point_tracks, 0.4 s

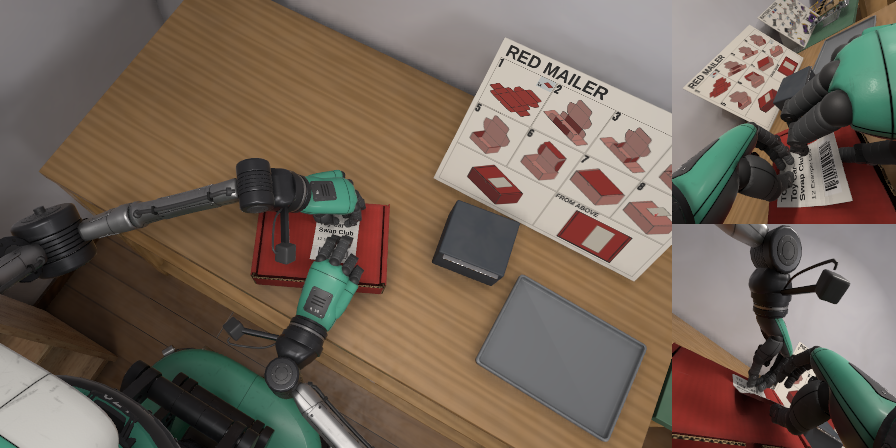R 2 51 877, 30 -40 86, 29 -82 -49, 30, tips 15 24 124, 24 69 125, 6 69 126, -10 40 66, -22 39 60. L 8 -7 928, 10 30 95, -97 25 2, 6, tips 13 -37 124, 24 -58 125, 6 -59 126, -10 -40 66, -21 -39 59. Base. Camera 960, 2 -34 -94
0: (311.3, 291.0, 0.773)
1: (331.7, 265.5, 0.889)
2: (340.4, 241.8, 0.865)
3: (0.015, 0.024, 0.124)
4: (0.024, 0.069, 0.125)
5: (0.006, 0.069, 0.126)
6: (-0.010, 0.040, 0.066)
7: (-0.022, 0.039, 0.060)
10: (332.8, 194.8, 0.815)
11: (332.4, 220.7, 0.929)
12: (346.7, 217.0, 0.928)
13: (0.013, -0.037, 0.124)
14: (0.024, -0.058, 0.125)
15: (0.006, -0.059, 0.126)
16: (-0.010, -0.040, 0.066)
17: (-0.021, -0.039, 0.059)
base: (0.000, 0.000, 0.000)

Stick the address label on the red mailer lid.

0: (311.5, 297.4, 0.771)
1: (331.8, 271.1, 0.887)
2: (340.6, 247.5, 0.862)
3: (0.014, 0.024, 0.124)
6: (-0.010, 0.040, 0.065)
7: (-0.021, 0.039, 0.060)
10: (333.1, 199.2, 0.826)
11: (329.3, 225.7, 0.940)
12: (349.2, 220.6, 0.939)
13: (0.026, -0.027, 0.126)
14: (0.024, -0.059, 0.126)
15: (0.006, -0.058, 0.126)
16: (-0.010, -0.040, 0.067)
17: (-0.021, -0.039, 0.060)
